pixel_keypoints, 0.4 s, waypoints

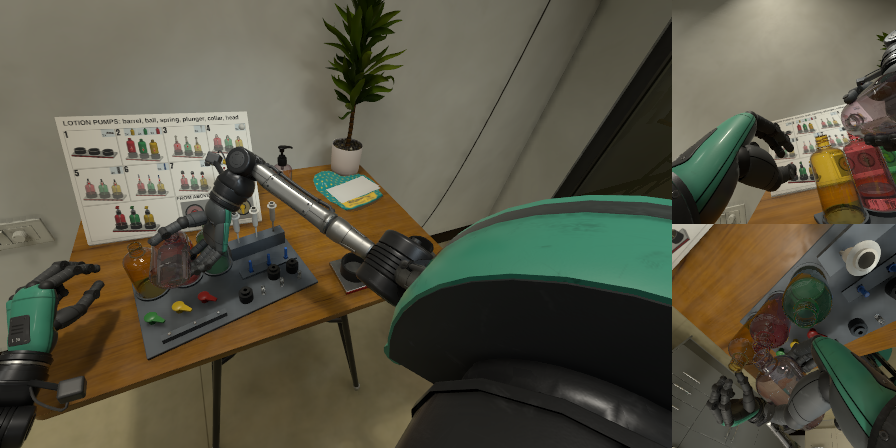R -312 55 549, -74 51 -44, 6 70 71, 51, tips 17 10 124, 21 75 125, 4 77 126, -12 78 122, -28 74 109. L -433 97 527, 5 -32 95, 23 93 30, 15, tips 15 -32 125, 24 -62 126, 6 -62 125, -10 -40 66, -22 -39 59. Base. Head -49 35. Camera 1312, 9 -77 -63

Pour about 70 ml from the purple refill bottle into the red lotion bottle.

R390495497325531510339557496t501533494i500482496m500488497r500497499l500499500 L186644500261591498253569501t500500500i500500500m500500500r500500500l500500500
